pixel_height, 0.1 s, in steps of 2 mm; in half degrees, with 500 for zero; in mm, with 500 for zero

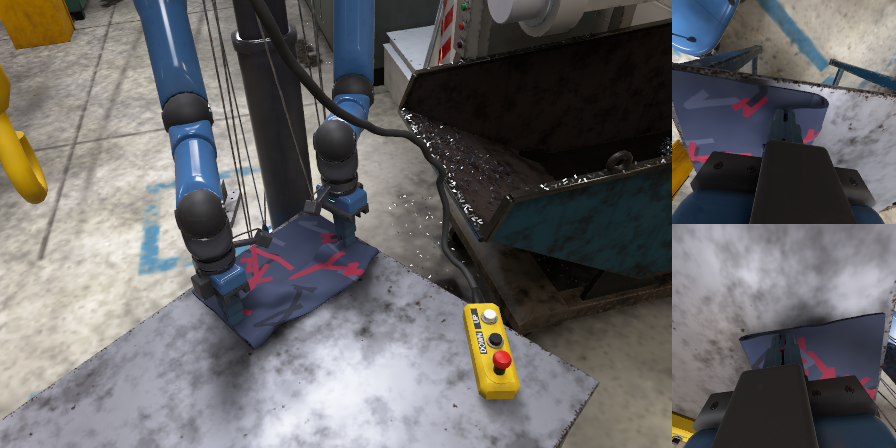R -232 730 582, 4 99 -9, -67 10 73, 7. L -25 726 764, 4 100 -8, 70 -8 -71, 4. Camera 1623, -4 67 74, 100 6 0

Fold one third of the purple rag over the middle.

R232313447500500500519 L346234451500500500530
